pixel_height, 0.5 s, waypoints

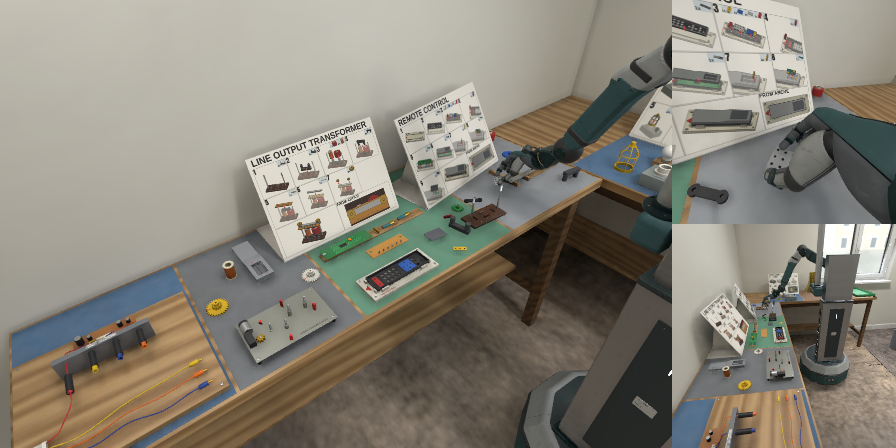R 487 730 1149, -57 82 8, 12 0 99, 21, tips 16 22 124, 15 71 125, 6 43 68. Base. Camera 785, -4 61 79, 100 6 0

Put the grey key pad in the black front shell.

R507164085499506499496t500502500i500497500m500500500
